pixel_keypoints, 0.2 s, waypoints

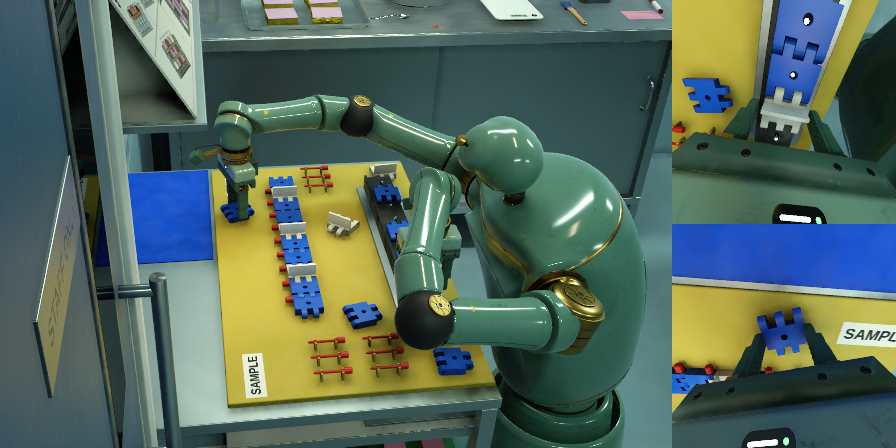R -218 -39 1931, -3 84 55, -44 -51 74, 54. L 168 114 1664, -4 82 57, 99 -5 14, 67. Base. Camera 1083, 4 -83 -56

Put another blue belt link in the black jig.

R400402500406483502397462497 L592510500607585500566588500 B500501500
